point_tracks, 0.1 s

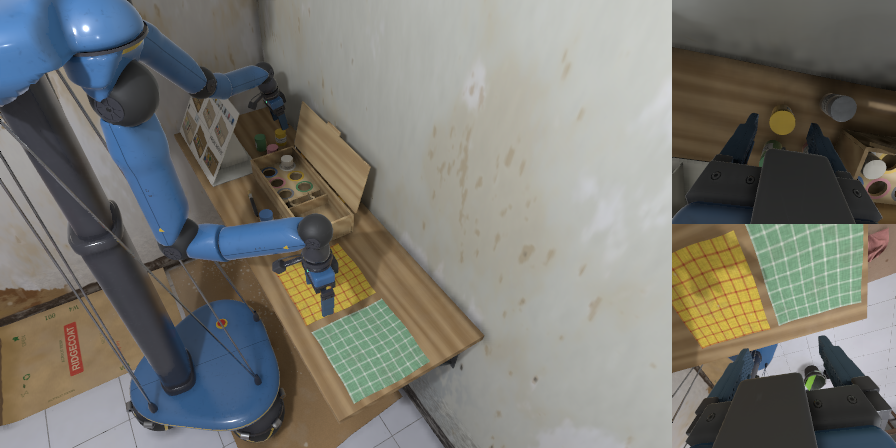R -40 173 1123, 1 71 71, 39 65 -65, 94. L -222 -409 1824, 18 62 76, 50 61 -62, 71. Base. Camera 1900, -1 -71 -71
0: (316.5, 261.9, 1.038)
1: (310.2, 276.8, 1.160)
2: (327.4, 311.5, 1.085)
10: (270.5, 95.4, 1.733)
11: (284.1, 125.9, 1.796)
12: (274.5, 115.3, 1.852)
base: (0.000, 0.000, 0.000)

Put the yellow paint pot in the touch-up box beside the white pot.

0: (316.6, 261.9, 1.038)
1: (310.3, 276.7, 1.160)
2: (327.5, 311.5, 1.085)
10: (271.3, 100.3, 1.747)
11: (284.7, 130.4, 1.811)
12: (275.1, 119.7, 1.866)
